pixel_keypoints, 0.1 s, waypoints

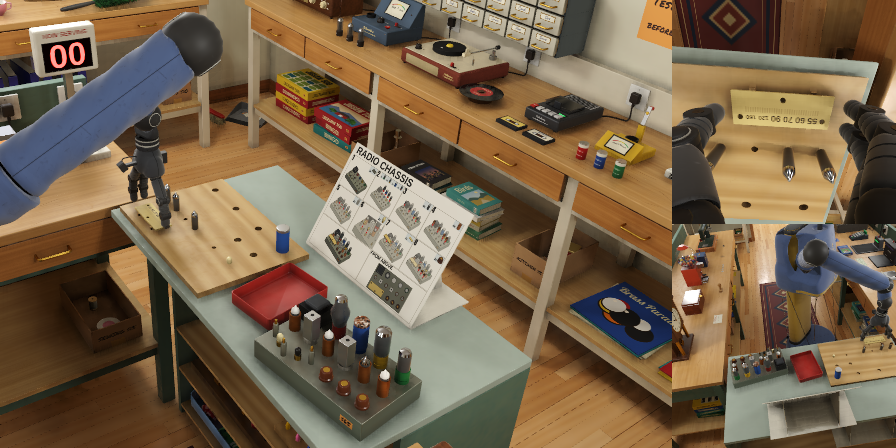R -493 -47 2026, -7 85 53, -60 -46 66, 140, tips 0 -82 177, 15 80 179, -15 81 179. Base. Camera 1127, 6 -84 -53

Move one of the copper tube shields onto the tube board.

R314414500328493502304454499t500503500i500498500m500498501 B500500500
